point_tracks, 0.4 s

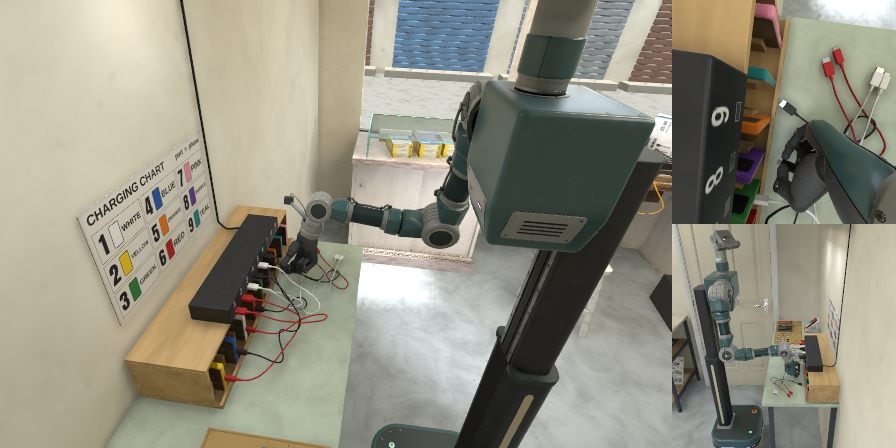R -150 139 1040, -60 77 -22, 20 41 89, 2, tips 17 35 107, 19 58 109, 6 45 63, -11 43 56, -22 42 51. Base. Camera 731, 3 -84 -54
0: (307.9, 239.2, 1.066)
1: (280.6, 271.2, 1.031)
2: (283.1, 273.5, 1.050)
3: (0.017, 0.035, 0.107)
4: (0.019, 0.058, 0.109)
5: (0.006, 0.045, 0.063)
6: (-0.011, 0.043, 0.056)
7: (-0.022, 0.042, 0.051)
base: (0.000, 0.000, 0.000)

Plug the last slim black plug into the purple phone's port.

0: (307.1, 240.0, 1.035)
1: (282.1, 274.4, 1.039)
2: (284.6, 273.5, 1.059)
3: (0.018, 0.041, 0.104)
4: (0.019, 0.052, 0.105)
5: (0.006, 0.045, 0.062)
6: (-0.011, 0.043, 0.057)
7: (-0.021, 0.042, 0.051)
base: (0.000, 0.000, 0.001)
